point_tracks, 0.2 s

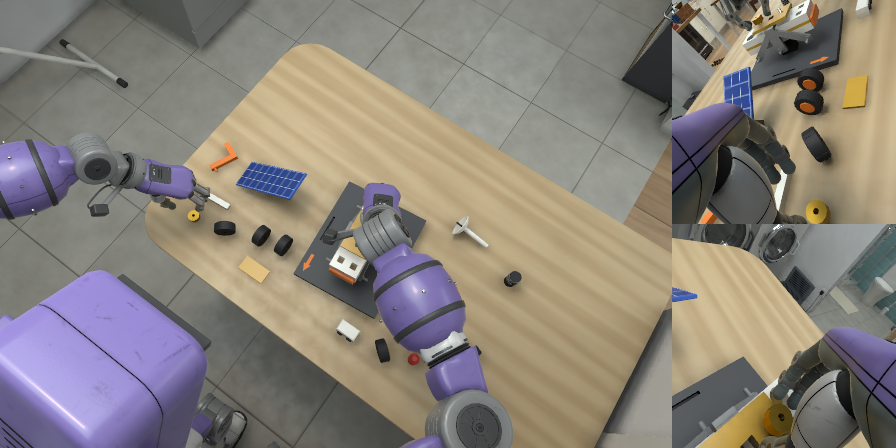R 69 -11 1006, -1 34 94, 14 -93 34, 34, tips 16 22 124, 24 72 126, 6 71 125, -9 40 64. L -308 -40 1057, -1 33 94, -100 8 -4, 38, tips 15 -20 124, 24 -73 126, 6 -73 125, -10 -41 66. Base. Camera 1058, 0 -34 -94
0: (375.4, 192.5, 0.893)
1: (368.8, 230.2, 0.997)
2: (372.0, 204.3, 1.015)
3: (0.016, 0.022, 0.124)
4: (0.024, 0.072, 0.126)
5: (0.006, 0.071, 0.125)
6: (-0.009, 0.040, 0.064)
10: (166.3, 179.2, 0.944)
11: (169.5, 204.3, 1.056)
12: (198.0, 202.2, 1.058)
13: (0.015, -0.020, 0.124)
14: (0.024, -0.073, 0.126)
15: (0.006, -0.073, 0.125)
16: (-0.010, -0.041, 0.066)
base: (0.000, 0.000, 0.000)

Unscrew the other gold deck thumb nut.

0: (375.3, 192.1, 0.893)
1: (362.6, 227.6, 0.998)
2: (377.9, 205.9, 1.014)
4: (0.024, 0.072, 0.125)
6: (-0.009, 0.040, 0.065)
10: (166.2, 179.1, 0.944)
11: (169.5, 204.2, 1.056)
12: (198.0, 202.0, 1.058)
13: (0.015, -0.021, 0.124)
